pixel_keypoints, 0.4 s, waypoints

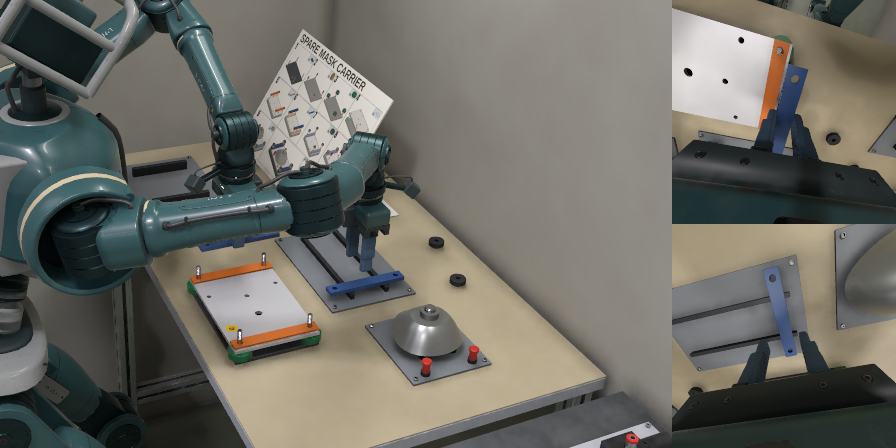R 41 58 1735, -6 86 51, 44 48 -76, 42. L -181 23 1751, -6 86 51, -45 -48 75, 21. Base. Camera 1002, 6 -86 -50

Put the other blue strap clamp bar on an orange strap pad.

R529501517516572517532599517 L399429500397513495400522504
